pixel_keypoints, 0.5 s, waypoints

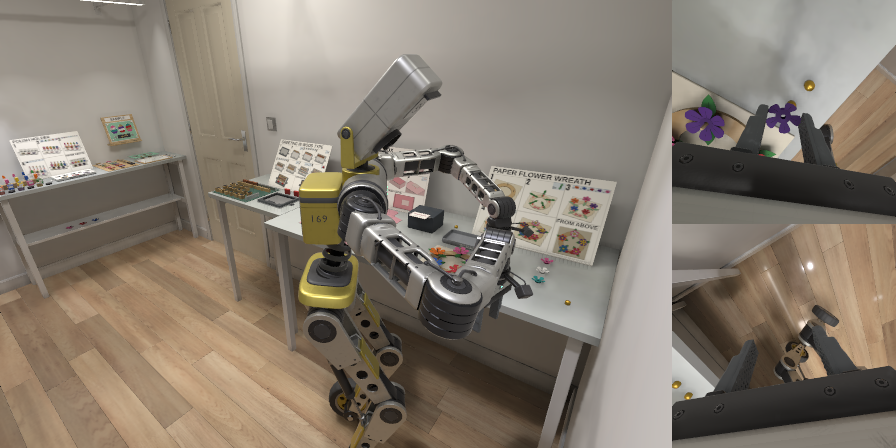R 363 233 871, 4 91 41, -79 28 -55, 66. L 495 143 1131, 5 92 40, -34 39 -86, 38. Base. Camera 672, -4 -91 -40

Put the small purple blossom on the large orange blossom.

R654578500657630500637652500 L615489620614540621611530611 B500500500
